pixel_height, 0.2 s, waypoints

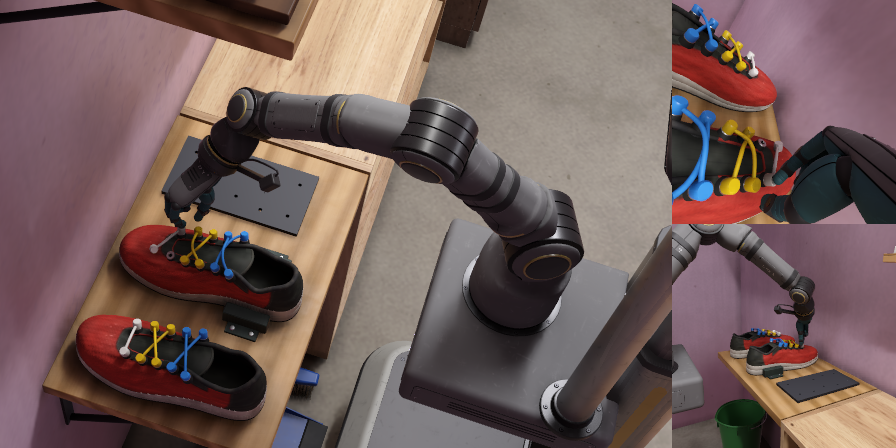R -64 1421 910, 1 100 1, -88 1 -47, 6, tips 13 25 104, 13 51 105, 5 37 62. Base. Camera 1515, 9 84 54, 99 -11 0

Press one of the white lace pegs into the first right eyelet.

R190220089500500499502t500499501i500502501m500500499 B500500500
